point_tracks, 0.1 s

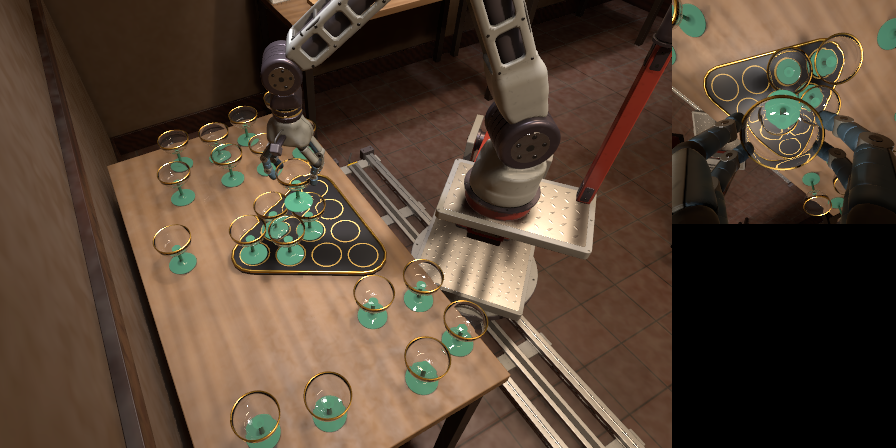R -93 -118 1037, 2 67 74, -97 -16 18, 74, tips 19 -48 147, 18 42 147, -18 41 147, -18 -44 147. Base. Camera 927, -2 -67 -75
0: (288.2, 126.2, 0.947)
1: (313.7, 173.3, 1.029)
2: (273.8, 167.4, 1.045)
3: (0.019, -0.048, 0.147)
4: (0.018, 0.042, 0.147)
5: (-0.018, 0.041, 0.147)
6: (-0.018, -0.044, 0.147)
base: (0.000, 0.000, 0.000)

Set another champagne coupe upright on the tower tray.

0: (285.7, 113.0, 0.979)
1: (307.9, 158.3, 1.063)
2: (274.5, 155.6, 1.073)
3: (0.019, -0.042, 0.147)
4: (0.018, 0.030, 0.146)
5: (-0.018, 0.029, 0.146)
6: (-0.018, -0.029, 0.146)
